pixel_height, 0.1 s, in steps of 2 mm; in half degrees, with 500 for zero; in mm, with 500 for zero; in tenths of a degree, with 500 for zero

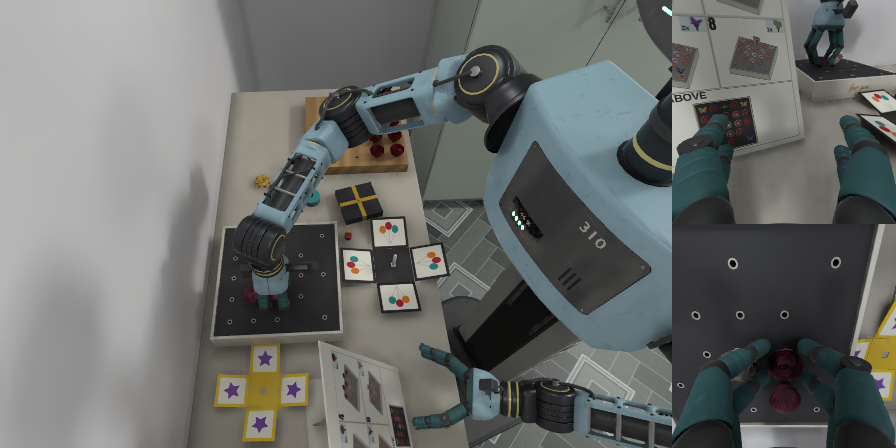R -127 806 334, 0 100 0, 5 0 -100, 27, tips 19 -22 131, 19 22 131, -19 22 131, -19 -22 131. L 162 827 153, -95 26 19, 20 0 98, 112, tips 19 66 131, 19 -66 131, -19 -66 131, -19 66 131. Base. Camera 1642, 0 85 53, 100 1 0

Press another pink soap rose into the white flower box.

R275286430500500500501t500500500i500500500m500500500r500500501 L423385408t500500500i500500500m500500500 B500500500
